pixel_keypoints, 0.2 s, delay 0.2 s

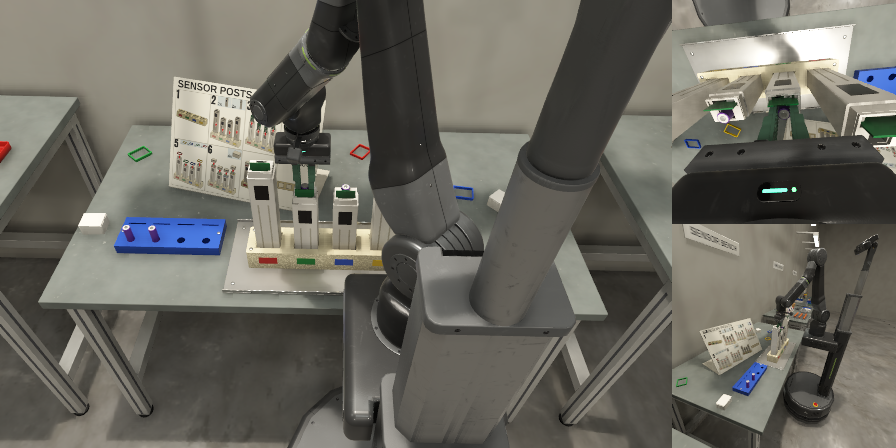R -67 -84 1043, -1 70 71, -100 -2 1, 17. Base. Camera 926, 2 -70 -72

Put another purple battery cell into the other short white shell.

R466371500481440500457440500 B500500500
